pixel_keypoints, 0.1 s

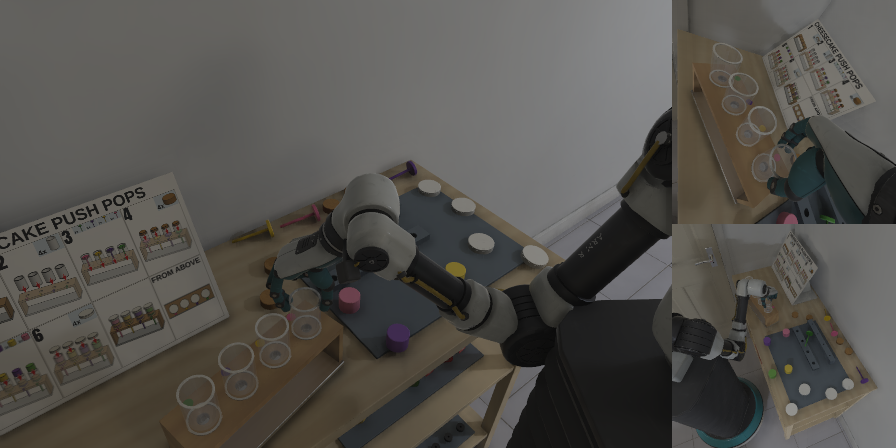R -53 126 827, 2 76 65, -99 -7 12, 45, tips 15 13 125, 23 73 125, 6 72 125, -11 43 56, -22 42 51. Base. Camera 803, 1 -76 -65

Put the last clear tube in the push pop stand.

R461534501482617502452614500t500510499i500495499m500495499r500500500l501500500 B500500500
